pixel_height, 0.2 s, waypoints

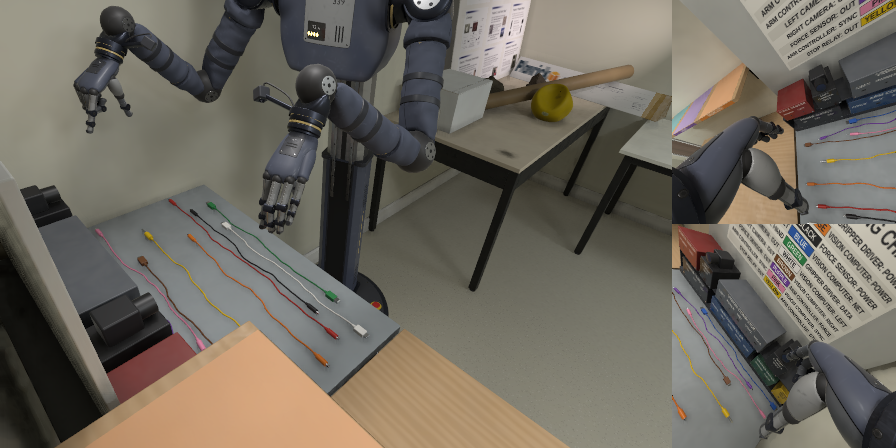R -520 403 928, 0 100 0, -38 0 -93, 72, tips 15 -12 123, 16 105 124, 6 44 75, -10 40 66, -21 39 60. L -74 418 616, 0 100 0, 38 0 93, 96, tips 15 12 123, 21 -106 124, 4 -106 125, -13 -107 122, -28 -104 102. Base. Camera 786, 4 59 81, 100 -6 0

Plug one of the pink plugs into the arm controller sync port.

R109119383500500500499t500500500i500500500m500500500r500500500l500500500 L281206368 B509500500
